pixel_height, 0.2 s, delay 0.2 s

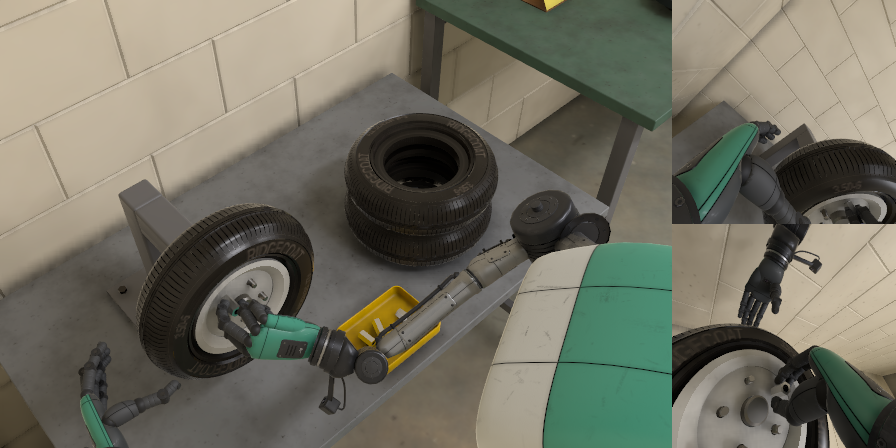R -188 906 656, -65 1 76, -69 -44 -58, 18, tips 16 30 124, 24 61 126, 6 63 126, -10 42 56, -22 41 51. L -329 934 576, 48 1 88, 88 -1 -48, 96, tips 15 21 118, 21 -115 119, 4 -115 120, -13 -116 117, -28 -113 96. Base. Camera 1208, -3 74 67, 100 4 0

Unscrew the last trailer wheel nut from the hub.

R234308304426500588513t499495500i500508499m500506499r500498506l501498508 L137365275t500499500i500500500m500501500r500500500l500501500 B500500500
